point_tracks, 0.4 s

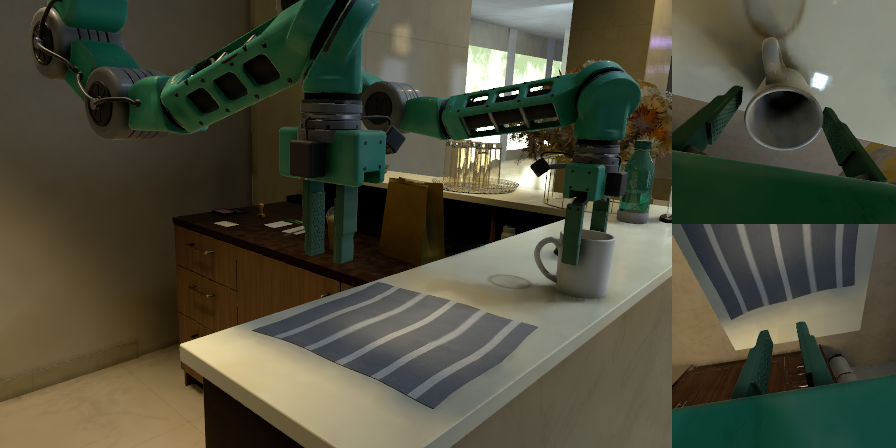R -8 37 572, -2 98 22, 74 16 -65, 32. L 397 42 839, -2 98 21, 69 -14 71, 104. Base. Camera 515, 2 -98 -22
0: (329.5, 146.7, 0.546)
1: (310.6, 252.5, 0.589)
2: (345.2, 262.2, 0.556)
10: (592.1, 174.3, 0.814)
11: (595.7, 242.7, 0.883)
12: (568.2, 255.9, 0.795)
base: (0.000, 0.000, 0.000)

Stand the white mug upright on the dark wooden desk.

0: (329.8, 146.6, 0.546)
1: (310.8, 252.4, 0.589)
2: (345.4, 262.1, 0.556)
10: (591.8, 180.0, 0.816)
11: (594.8, 248.2, 0.882)
12: (569.1, 261.1, 0.800)
